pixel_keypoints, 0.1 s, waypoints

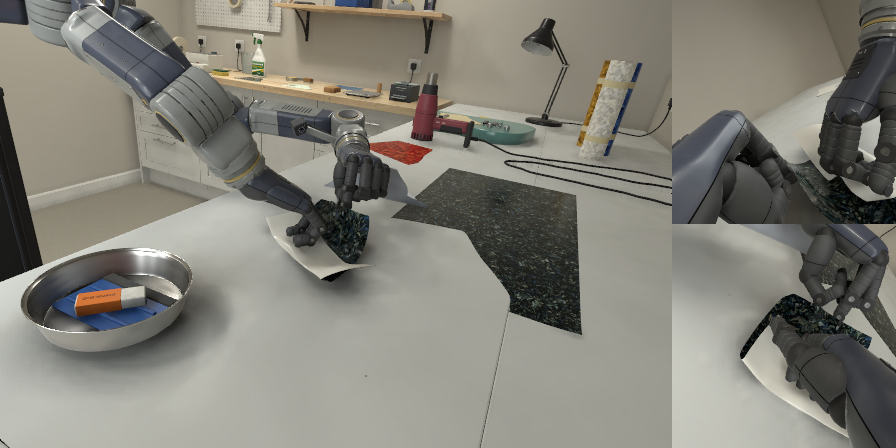R -86 35 604, -8 91 42, 86 -15 48, 0, tips 65 95 80, 23 69 99, 5 73 105, -13 67 100, -30 60 86. L 16 -17 628, -15 95 -29, -33 23 92, 0, tips 21 -44 80, 17 -48 125, 6 -43 75, -10 -40 66, -22 -39 60. Camera 282, 9 -91 -41

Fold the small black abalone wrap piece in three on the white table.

R443423503435540502447536502t500501500i500500500m500497501r500500499l500501500 L520381498507485498512480498t501501500i499495502m500500500r500500500l500500500
